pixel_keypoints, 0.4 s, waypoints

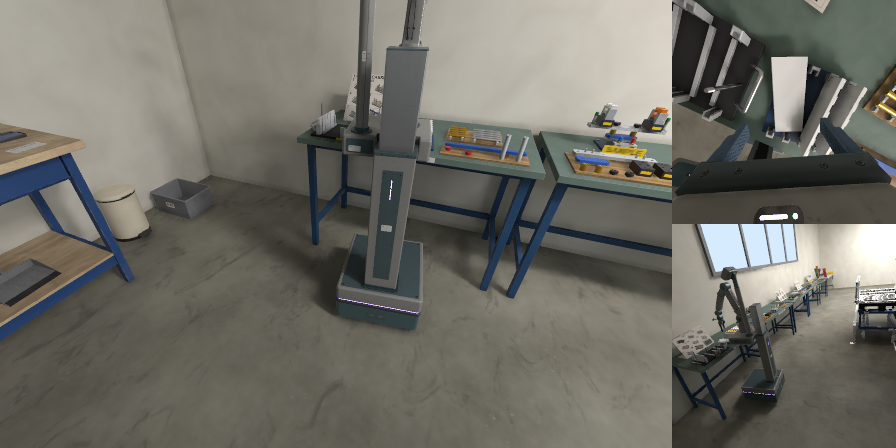R 359 -631 1567, 0 80 60, 98 -11 15, 102. Base. Camera 569, 0 -82 -57

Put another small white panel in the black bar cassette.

R571321543557354550578353545 B500500500
